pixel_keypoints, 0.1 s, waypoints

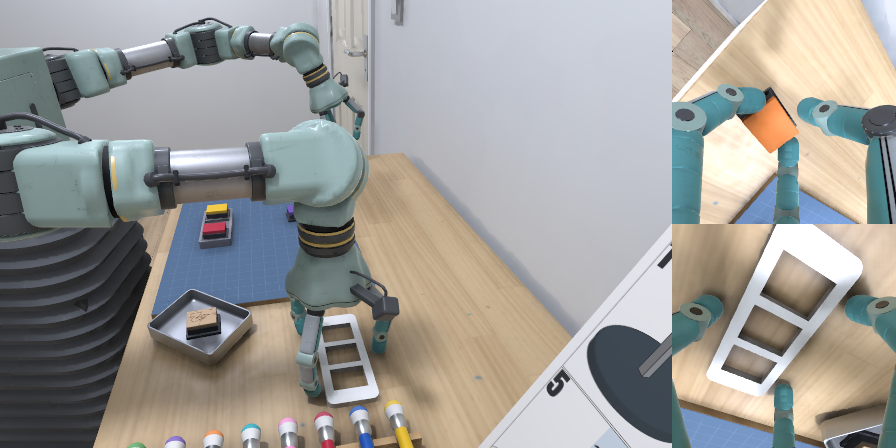R -6 153 562, 3 88 47, -99 10 -14, 99, tips 0 -58 147, 50 29 146, -50 28 147. L 29 -205 1119, 45 80 41, 89 -37 -24, 33, tips 0 20 143, 25 -10 145, -24 -10 145. Base. Camera 412, -3 -88 -47

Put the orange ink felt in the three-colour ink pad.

R491562501540676500448695500t500500500i500500501m500500500 L482302483512367481497376481t500500500i489502497m511502496 B500500500
